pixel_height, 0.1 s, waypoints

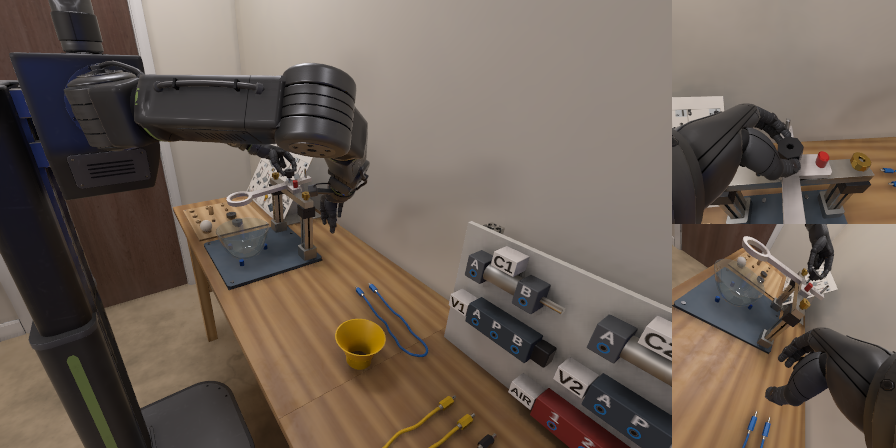R -11 376 769, 0 100 0, -30 0 95, 38, tips 12 14 105, 18 65 106, 4 64 106, -11 66 103, -23 67 92. L -151 325 1057, 51 75 -42, -68 5 -73, 29, tips 12 -19 104, 20 -61 105, 5 -60 105, -9 -36 47, -18 -35 43. Base. Camera 590, 1 44 90, 100 -2 0

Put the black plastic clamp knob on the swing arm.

R328223215500499500501t500499500i500500500m500500500r500499500l499500500 L287172258500500500485t501490498i500504499m500506498r501501500l501501501 B499500500
